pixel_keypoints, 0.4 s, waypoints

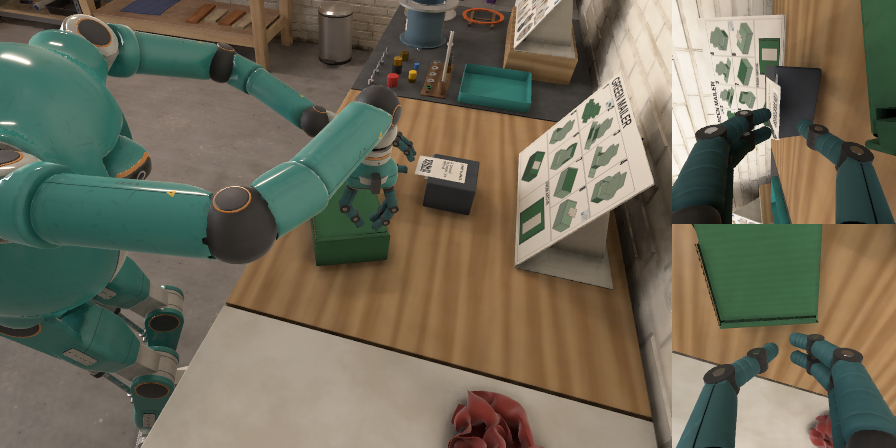R 59 -8 882, -2 72 70, 99 -7 10, 12, tips 0 -15 145, 12 14 146, -12 14 147. L 165 -149 1115, 91 40 0, -28 63 72, 28, tips 0 23 145, 12 -22 147, -12 -21 146. Base. Camera 742, 1 -72 -70

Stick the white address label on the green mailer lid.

R535416500524493500537491500t500500500i500500500m500500500 L533378494577416489582401499t500492498i500506499m500506499 B500500500
